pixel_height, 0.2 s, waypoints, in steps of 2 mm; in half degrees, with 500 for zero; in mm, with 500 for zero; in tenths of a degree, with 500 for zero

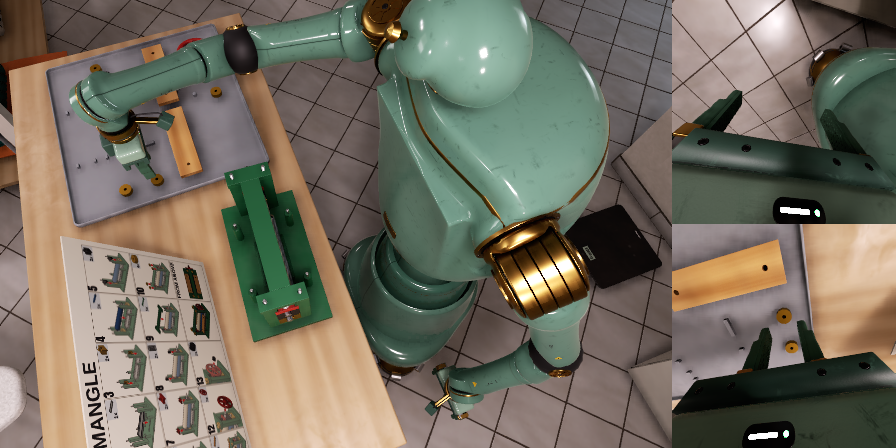R -394 828 515, 0 100 0, 38 0 -93, 37. L 311 1342 102, -1 100 -1, -35 1 94, 110. Base. Camera 1765, 1 91 42, 100 -1 0

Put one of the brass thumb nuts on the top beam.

R150169458500500500500 L445392212 B500500500
